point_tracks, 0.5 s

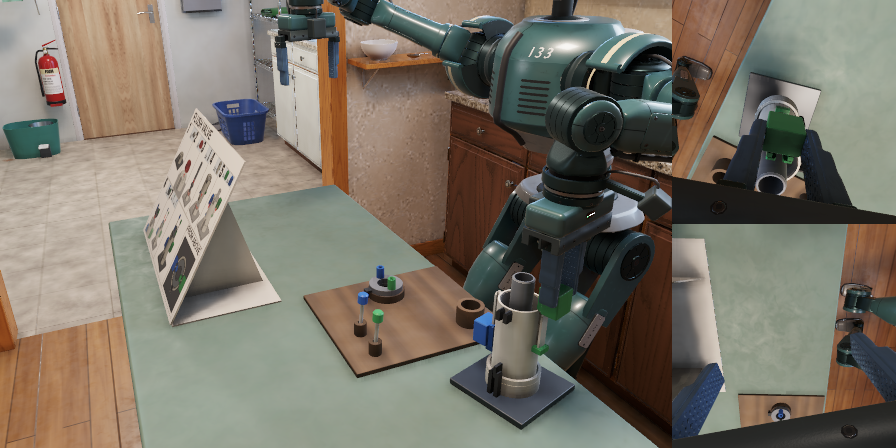R -55 -307 1225, 3 92 40, 81 -26 53, 110. L 269 79 714, 3 91 41, -77 28 -57, 31. Base. Camera 546, -3 -91 -40
0: (305.6, 13.2, 1.177)
1: (281.6, 78.5, 1.191)
2: (333.8, 70.8, 1.260)
10: (571.1, 196.4, 0.665)
11: (545.7, 296.2, 0.700)
12: (569.3, 281.6, 0.729)
base: (0.000, 0.000, 0.000)

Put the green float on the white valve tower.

0: (305.6, 13.2, 1.177)
1: (281.6, 78.5, 1.190)
2: (333.8, 70.8, 1.260)
10: (569.8, 206.5, 0.670)
11: (552.0, 300.5, 0.714)
12: (561.2, 294.6, 0.725)
